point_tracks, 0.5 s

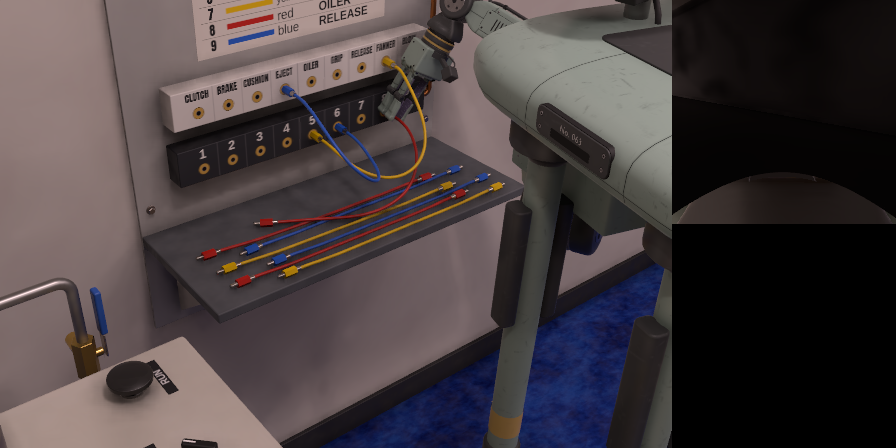R 123 -232 1698, -49 79 36, 71 13 69, 30. Base. Camera 1637, -1 -85 -53
0: (426.3, 58.6, 1.655)
1: (387.0, 106.6, 1.681)
2: (403.2, 112.0, 1.716)
base: (0.000, 0.000, 0.000)

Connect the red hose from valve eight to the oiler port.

0: (444.6, 34.7, 1.629)
1: (404.5, 84.0, 1.655)
2: (420.5, 89.9, 1.690)
